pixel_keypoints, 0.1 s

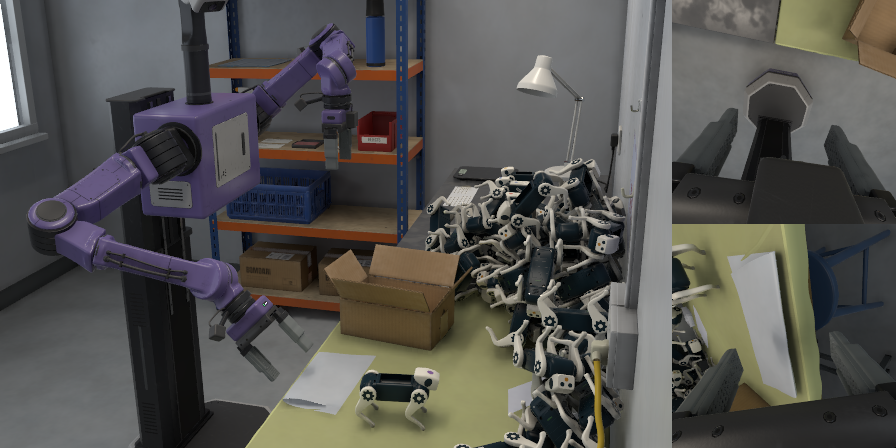R -91 259 1559, 69 72 1, -65 63 42, 92. L 7 -154 1929, 3 95 31, -31 30 -90, 94. Camera 1512, -3 -95 -31

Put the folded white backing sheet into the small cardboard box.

R412642501473684501437732501 L500327500
